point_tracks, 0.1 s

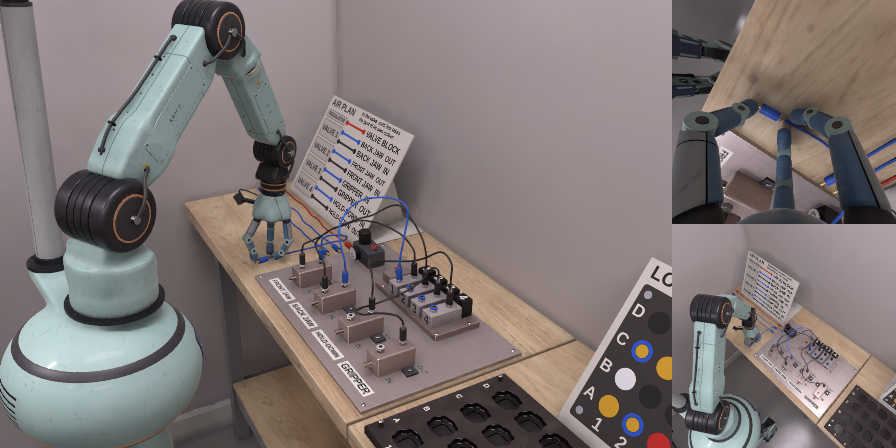R -156 66 1565, -8 92 37, 81 -16 57, 34, tips 0 -41 147, 15 9 147, -15 9 147. Camera 755, -2 -90 -44
0: (271.4, 203.3, 1.520)
1: (259.1, 252.9, 1.549)
2: (279.0, 248.7, 1.580)
3: (0.000, -0.041, 0.147)
4: (0.015, 0.009, 0.147)
5: (-0.015, 0.009, 0.147)

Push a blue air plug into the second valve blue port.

0: (271.9, 204.5, 1.521)
1: (259.6, 254.1, 1.550)
2: (279.5, 249.9, 1.581)
